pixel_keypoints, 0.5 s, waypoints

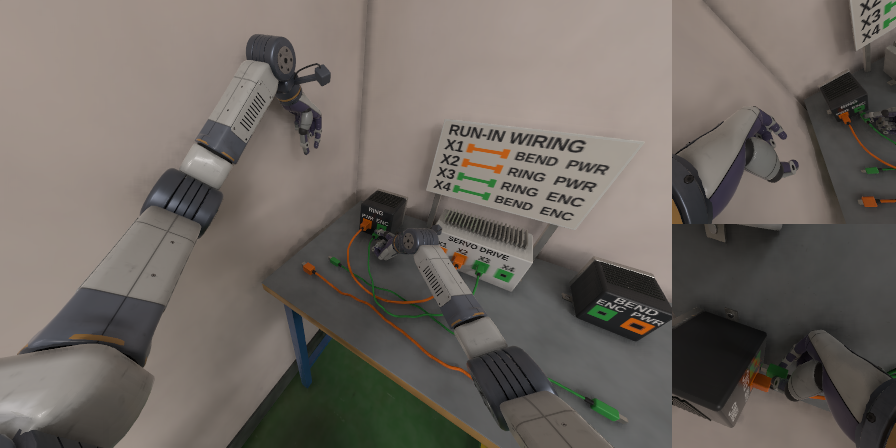R 147 44 801, -49 -44 76, 8 84 54, 5, tips 18 32 124, 16 59 125, 6 46 62, -10 43 56, -22 42 51. L -68 -215 619, 0 81 59, -41 54 -74, 23, tips 15 -21 125, 15 -73 126, 6 -44 74, -10 -40 66, -21 -39 59. Base. Head 16 36. Camera 556, 0 -81 -59

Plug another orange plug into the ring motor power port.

R564543508541512510541518503t500518494i503481492m500500500r500500500l500500500 L471309501470386496478379505t501501499i500500500m500500499l499500499 B500500500
